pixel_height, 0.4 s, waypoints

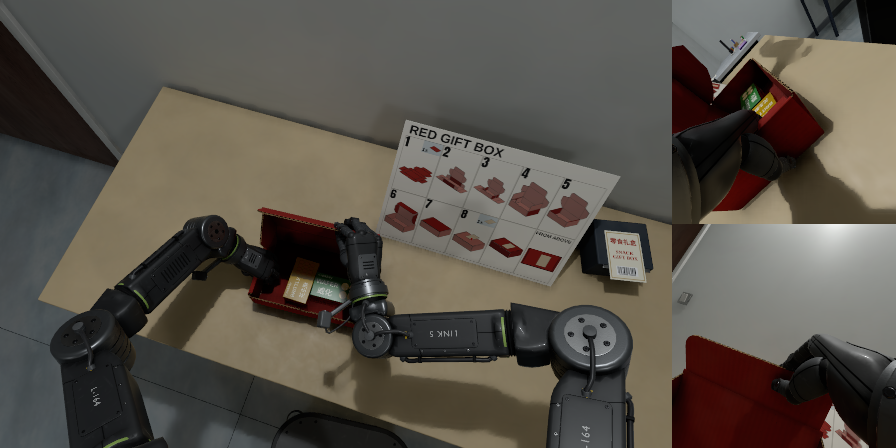R 8 752 310, -35 54 76, 15 -77 62, 0, tips 14 33 103, 18 44 106, 2 42 104, -10 39 103, -22 40 92. L -170 1013 295, 0 100 0, -95 0 31, 3, tips 12 -32 104, 16 -48 104, 3 -48 104, -12 -49 103, -23 -48 91. Base. Camera 1027, 0 92 39, 100 0 0

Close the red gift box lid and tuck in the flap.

R339230258512500497500t502524488i498482492m501494496r500496498l500498499 L261278014500500500497t506471484i501518491m501507496r501505499l500500500 B500500500
